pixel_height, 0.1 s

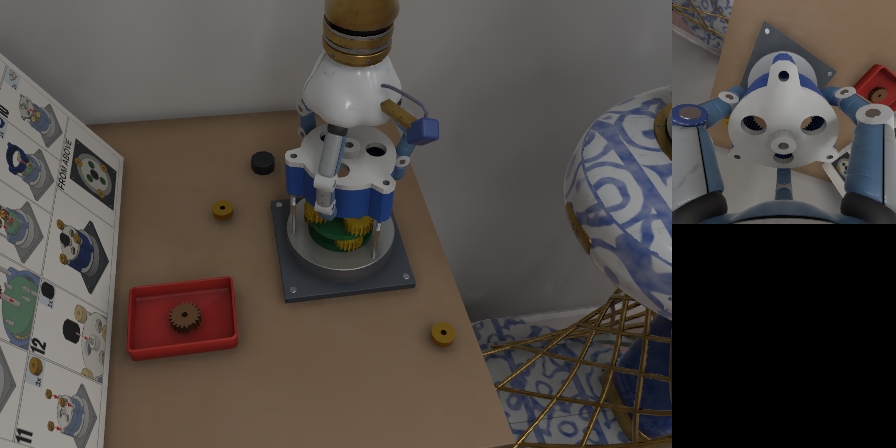R 32 442 458, 0 100 -1, -98 0 -18, 91, tips 0 -55 147, 46 26 146, -45 26 146. Base. Camera 565, 4 75 66, 100 -5 0

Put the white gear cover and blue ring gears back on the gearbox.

R344174117501500500485t500516499i478488497m522487496 B500500500
